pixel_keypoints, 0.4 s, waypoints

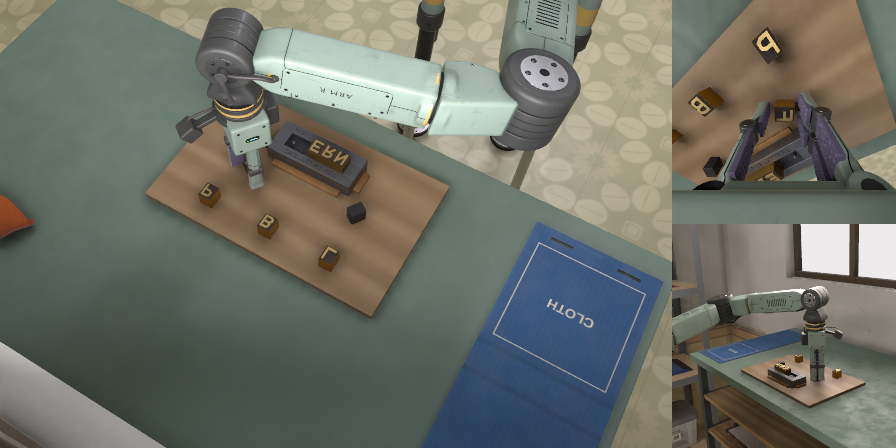R -125 -84 1057, -1 48 88, -39 -81 44, 36. Camera 926, 1 -48 -88

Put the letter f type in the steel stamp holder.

R405338501418428505409397498
